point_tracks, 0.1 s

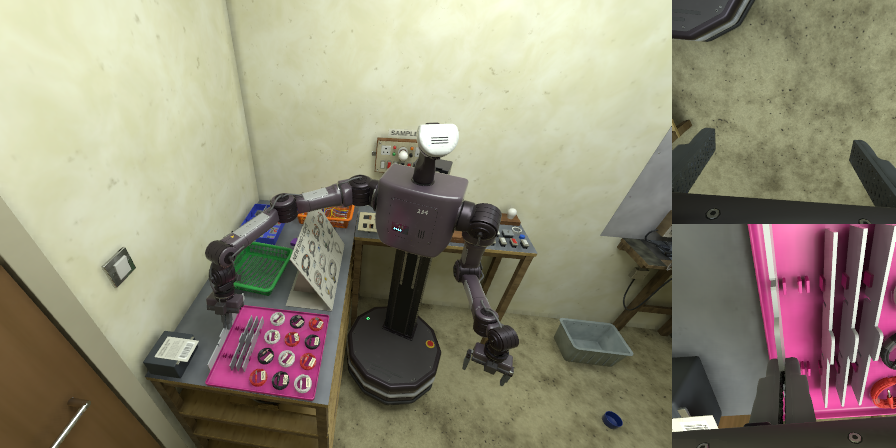R -381 356 1081, -4 93 37, 99 9 -10, 2. L 507 514 1057, 0 81 59, 89 27 -37, 110. Base. Camera 1818, 0 -81 -59
0: (223.6, 295.4, 1.037)
1: (223.7, 323.7, 1.082)
2: (229.7, 324.5, 1.080)
10: (493.0, 353.2, 0.986)
11: (502.9, 381.3, 1.033)
12: (462.6, 364.1, 1.081)
base: (0.000, 0.000, 0.000)

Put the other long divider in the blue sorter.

0: (225.1, 281.9, 1.053)
1: (225.1, 310.6, 1.097)
2: (230.4, 311.3, 1.095)
10: (493.0, 352.9, 0.986)
11: (502.8, 381.0, 1.033)
12: (462.5, 363.9, 1.081)
